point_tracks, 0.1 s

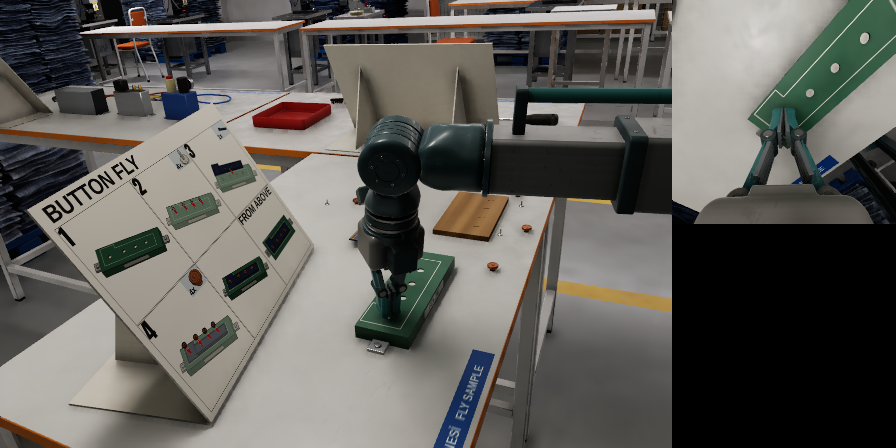R 71 108 746, 3 81 58, 95 -21 24, 1. Base. Camera 468, -8 -90 -44
0: (389.7, 231.7, 0.676)
1: (380.0, 304.8, 0.743)
2: (394.5, 300.9, 0.748)
base: (0.000, 0.000, 0.000)

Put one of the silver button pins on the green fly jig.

0: (390.0, 232.0, 0.677)
1: (374.7, 306.2, 0.743)
2: (398.8, 300.1, 0.751)
